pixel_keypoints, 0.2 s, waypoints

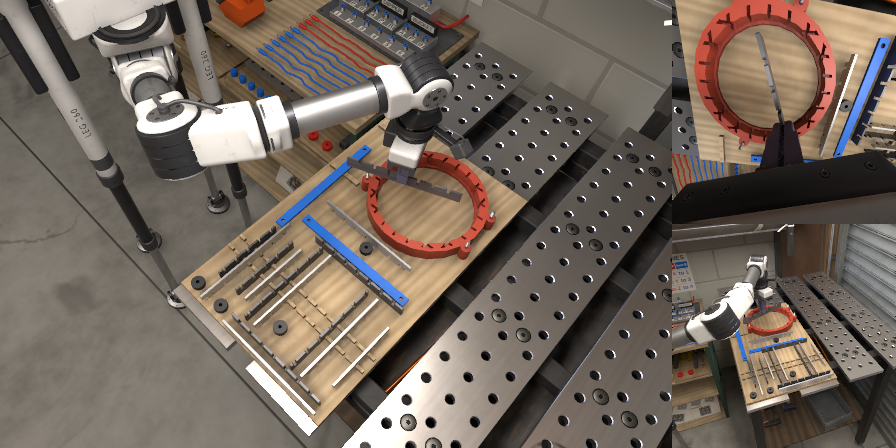R 123 -89 928, -2 52 86, -38 79 -49, 4. Base. Camera 859, 1 -52 -85

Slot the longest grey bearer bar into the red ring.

R601370516591430512586440516
